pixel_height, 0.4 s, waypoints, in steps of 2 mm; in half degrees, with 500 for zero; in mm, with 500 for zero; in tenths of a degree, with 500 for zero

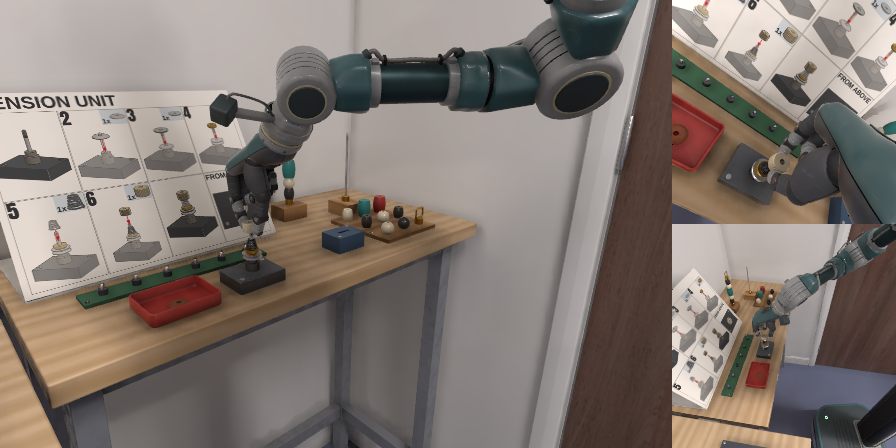R -120 211 633, 0 100 -1, -69 0 72, 8, tips 15 31 124, 15 63 125, 7 44 64, -10 42 58, -22 41 52. Base. Camera 1154, 1 31 95, 100 -2 0

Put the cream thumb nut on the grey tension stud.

R250223470501500500492t500507498i501493498m500500500r500500500l500500500 B500500500
